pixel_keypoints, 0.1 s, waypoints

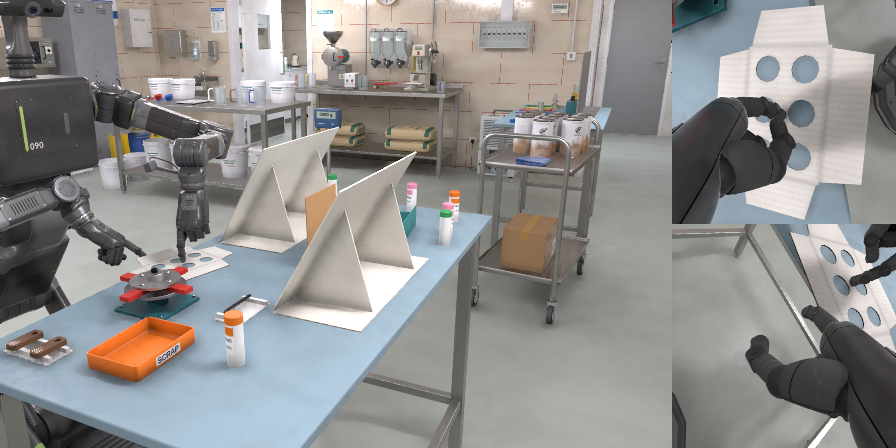R -561 116 1468, -8 95 29, 100 6 8, 9, tips 61 67 99, 27 142 98, 5 40 64, -10 38 59, -21 37 55. L -358 38 1480, 2 67 74, 2 -74 67, 0, tips 33 -78 94, 29 -110 121, 5 -40 64, -10 -37 59, -22 -37 55. Base. Camera 1380, -1 -95 -30

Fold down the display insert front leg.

R274494497267562497283564497t500500501i500502497m500500500r500500500l500500500 L347474500358518501357527501t500500500i501499499m500500500r500500500l500500500 B500499500
